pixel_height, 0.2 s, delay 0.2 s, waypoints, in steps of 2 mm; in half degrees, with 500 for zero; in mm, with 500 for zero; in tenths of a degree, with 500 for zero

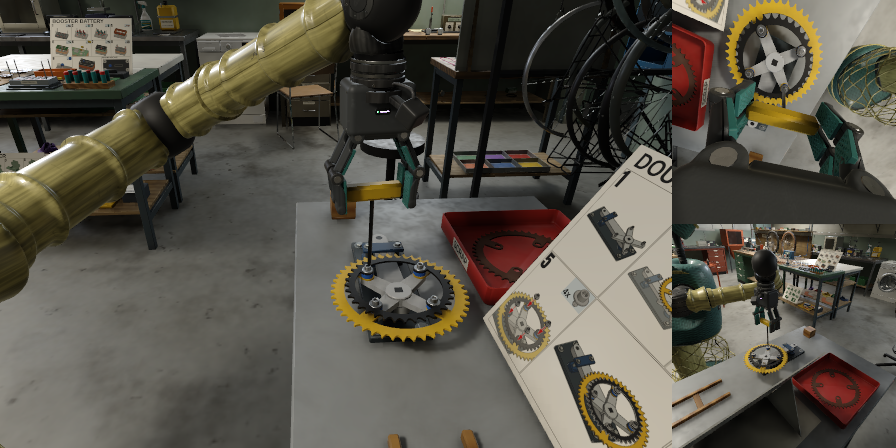R 50 245 522, 1 100 0, -98 1 -19, 79. Base. Camera 1312, 0 48 87, 100 0 0

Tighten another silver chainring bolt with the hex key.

R370196532500500501490 B500500500
